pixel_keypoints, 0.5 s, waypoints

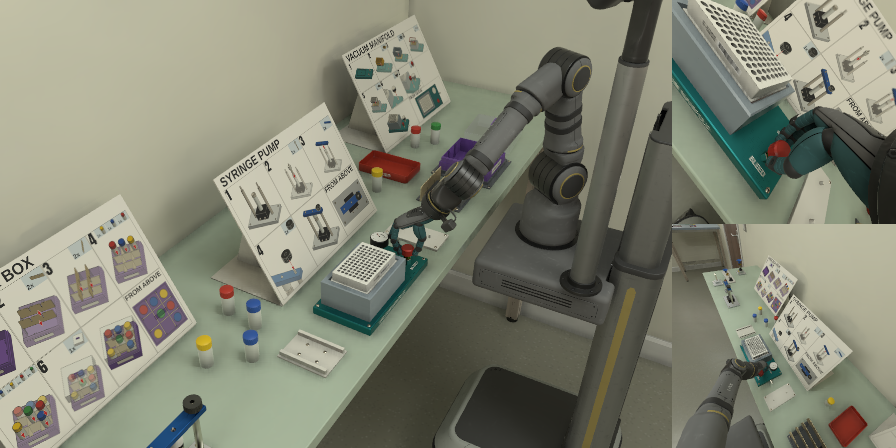R 156 57 1546, 2 83 55, -94 -17 29, 21, tips 13 23 104, 18 55 105, 3 57 105. Base. Camera 974, -1 -83 -56

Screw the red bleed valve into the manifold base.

R572468502570542499568532505t501511497i499493498m500495499 B500500500
